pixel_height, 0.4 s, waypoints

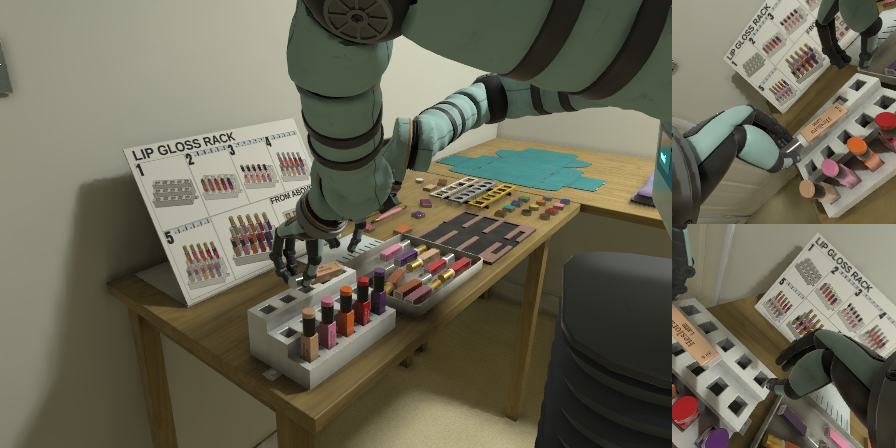R 10 338 760, -9 99 -14, -83 0 56, 21, tips 13 23 104, 18 56 105, 4 56 105. L -54 325 619, -4 100 6, 74 7 -67, 12, tips 13 -27 104, 17 -51 105, 3 -52 105. Base. Camera 466, 0 37 93, 100 0 0

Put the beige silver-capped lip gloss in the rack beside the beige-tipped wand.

R342243128500500500501t500500500i500500500m500500500 L291254175490528539488t502484494i500511496m500505498
